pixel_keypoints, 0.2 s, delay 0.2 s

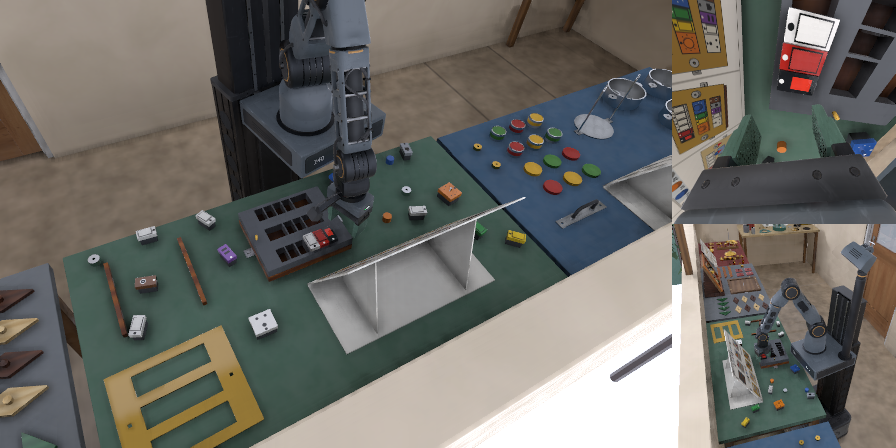R 26 -8 1068, -7 63 78, -75 -54 37, 64. Base. Camera 919, 6 -62 -78

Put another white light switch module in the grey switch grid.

R561423532569481540537468521 B500500500
